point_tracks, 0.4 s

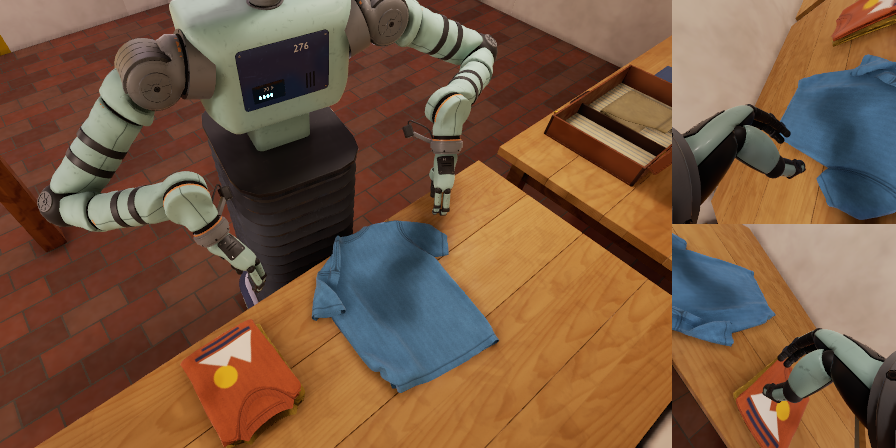R -171 103 857, 0 62 78, 80 48 -37, 37, tips 13 14 105, 17 64 105, 4 64 106. L 222 -49 977, 1 62 79, -4 -79 62, 37, tips 12 -14 105, 18 -64 105, 3 -64 105. Base. Camera 1713, 0 -62 -78
0: (237.0, 239.6, 0.762)
1: (237.2, 268.3, 0.867)
2: (258.2, 283.5, 0.846)
3: (0.013, 0.014, 0.105)
4: (0.017, 0.064, 0.105)
5: (0.004, 0.064, 0.106)
10: (444.6, 161.8, 0.883)
11: (432.2, 191.4, 0.995)
12: (436.8, 210.7, 0.960)
13: (0.012, -0.014, 0.105)
14: (0.018, -0.064, 0.105)
15: (0.003, -0.064, 0.105)
base: (0.000, 0.000, 0.000)

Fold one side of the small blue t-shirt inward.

0: (242.0, 253.8, 0.794)
1: (241.5, 279.5, 0.899)
2: (262.0, 294.5, 0.878)
5: (0.003, 0.065, 0.105)
10: (441.3, 176.3, 0.914)
11: (429.6, 203.4, 1.026)
12: (434.0, 222.5, 0.991)
15: (0.003, -0.065, 0.105)
base: (0.000, 0.000, -0.001)
